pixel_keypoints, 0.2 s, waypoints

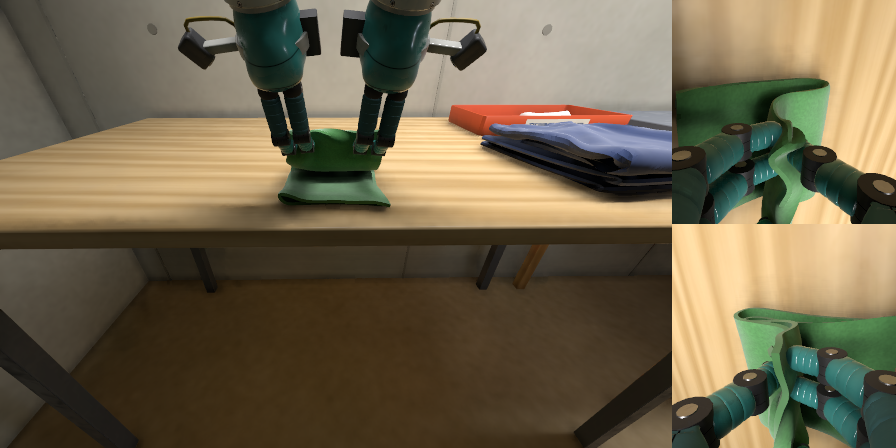R 42 -114 332, -8 46 89, -4 89 -46, 0, tips 0 -7 146, 12 9 144, -12 10 146. L -48 -114 331, 8 47 88, -4 -88 47, 0, tips 0 8 146, 12 -9 145, -12 -8 146. Base. Head 0 32. Camera 154, 0 -85 -53

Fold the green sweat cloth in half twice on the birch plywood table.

R558246469532374489532393494t500531480i500480490m500475487 L435243473463374492464392496t500470480i500523490m500523487 B500500500
